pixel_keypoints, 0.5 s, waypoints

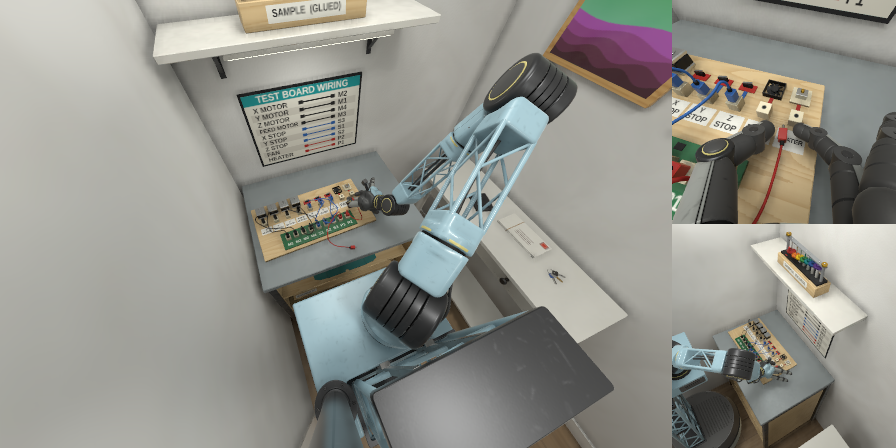R 88 -132 1084, -49 -22 85, 79 -51 32, 24, tips 0 -25 176, 30 125 157, 0 22 178, -30 125 157. Base. Camera 901, 0 -54 -84

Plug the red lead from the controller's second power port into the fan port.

R531469520515465520520461516t500503499i500500500m500496499r500500500 B500500500
